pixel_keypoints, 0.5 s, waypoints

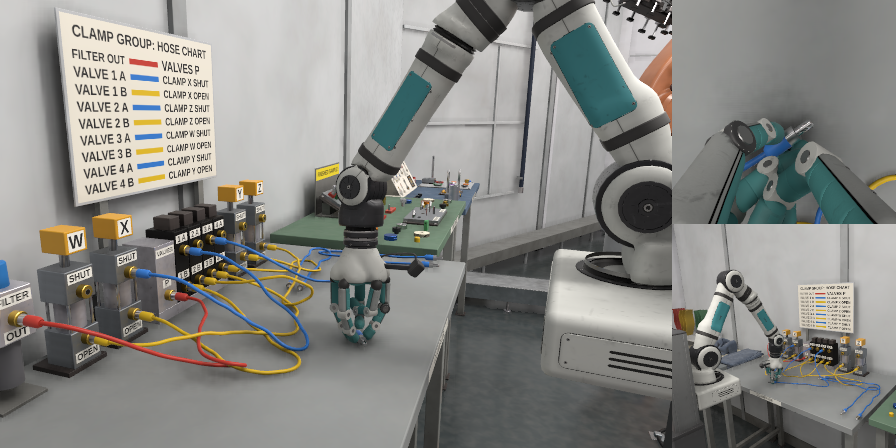R 41 187 887, -1 100 7, -96 1 -27, 13, tips 0 -14 148, -20 6 93, 8 12 149, -8 13 149, 12 4 124. Base. Camera 393, 1 -98 -22

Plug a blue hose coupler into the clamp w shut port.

R523547497527648495516649499t500505498i500500500m499497499r499497499l500500500 B500500500
